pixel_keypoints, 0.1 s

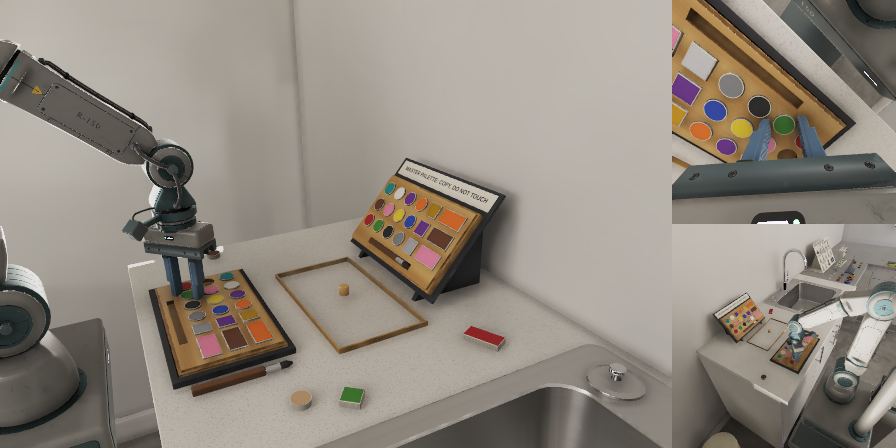R -256 113 880, 4 93 36, -94 -9 34, 34. Base. Camera 447, -4 -93 -36

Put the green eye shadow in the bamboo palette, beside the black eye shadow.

R341500500367599498337592501 B500500500
